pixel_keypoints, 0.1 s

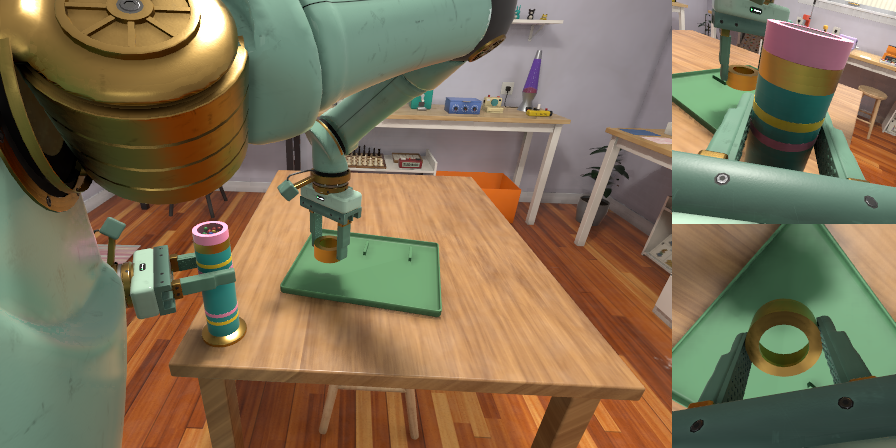R -13 42 712, -2 89 46, -73 -33 60, 56. L -170 63 565, 92 -17 36, 40 42 -81, 48. Camera 1192, 2 -89 -45

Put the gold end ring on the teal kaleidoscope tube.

R489425475504525482475508471 L300587499391577504384545495
